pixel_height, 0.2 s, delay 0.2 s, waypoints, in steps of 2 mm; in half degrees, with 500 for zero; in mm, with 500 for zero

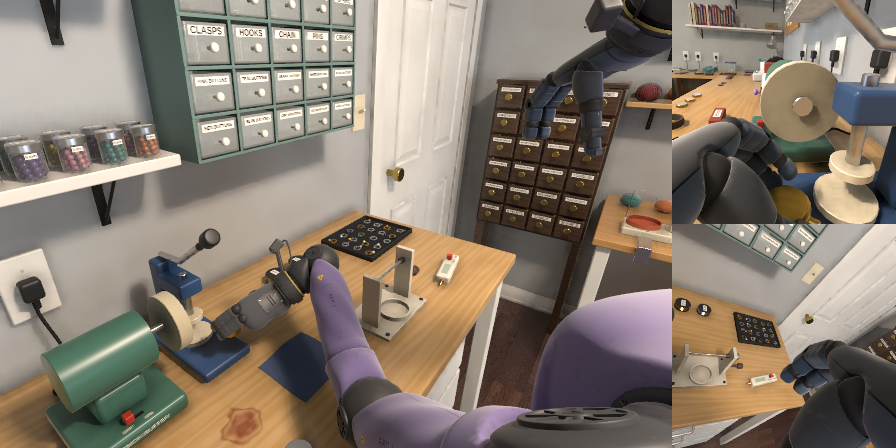R 278 93 470, 0 100 0, -13 0 99, 83, tips 17 -11 104, 26 92 107, 7 92 107. L -198 453 564, -68 71 20, 40 13 91, 35, tips 17 -12 106, 26 -63 107, 7 -63 107. Camera 1377, 0 41 91, 100 0 0

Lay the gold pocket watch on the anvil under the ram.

R561136642500500500500 L209325456500501500484t500487498i500509498m500504499
